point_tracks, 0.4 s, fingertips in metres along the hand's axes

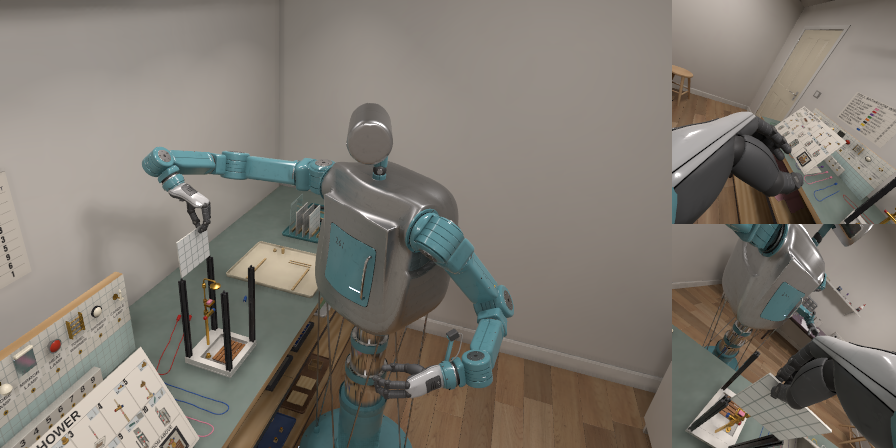R -400 9 1453, 2 91 42, 92 15 -37, 0, tips 15 40 124, 21 52 125, 3 53 124. L 111 358 1167, -85 -3 52, 49 -37 79, 31, tips 15 -23 125, 21 -70 125, 4 -70 125. Base. Camera 1125, 6 -89 -46
0: (194.0, 188.2, 1.402)
1: (197.2, 225.6, 1.457)
2: (202.7, 226.7, 1.449)
3 thumb: (0.015, 0.040, 0.124)
4 index: (0.021, 0.052, 0.125)
5 middle: (0.003, 0.053, 0.124)
10: (429.9, 384.0, 1.104)
11: (386.2, 367.3, 1.187)
12: (377.1, 380.6, 1.147)
13 thumb: (0.015, -0.023, 0.125)
14 index: (0.021, -0.070, 0.125)
15 middle: (0.004, -0.070, 0.125)
base: (0.000, 0.000, 0.000)

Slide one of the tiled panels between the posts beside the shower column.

0: (194.0, 188.1, 1.402)
1: (197.2, 225.6, 1.456)
2: (202.7, 226.6, 1.449)
3 thumb: (0.022, 0.063, 0.114)
4 index: (0.019, 0.035, 0.117)
5 middle: (0.005, 0.046, 0.121)
10: (430.0, 384.0, 1.104)
11: (386.2, 367.3, 1.187)
12: (377.2, 380.5, 1.147)
13 thumb: (0.016, -0.023, 0.125)
15 middle: (0.004, -0.069, 0.125)
